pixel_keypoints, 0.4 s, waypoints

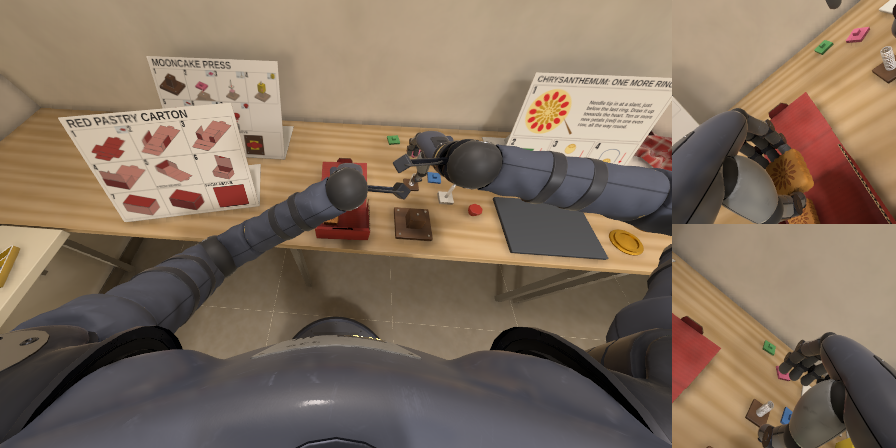R 194 -147 560, -1 23 97, -2 -97 23, 58, tips 15 10 124, 21 83 125, 4 83 125, -12 84 122, -27 86 109. L 42 -81 607, 1 38 92, -7 92 -38, 40, tips 15 -18 124, 21 -73 125, 4 -73 125, -12 -73 121, -27 -71 109. Base. Camera 617, 0 -50 -87

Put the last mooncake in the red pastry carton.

R597367501578435499574388502t500499500i500500500m500499500r500500500l500500500 L525426553521477542522456536t500486498i500507499m500504499r500502499l500499500 B500500500
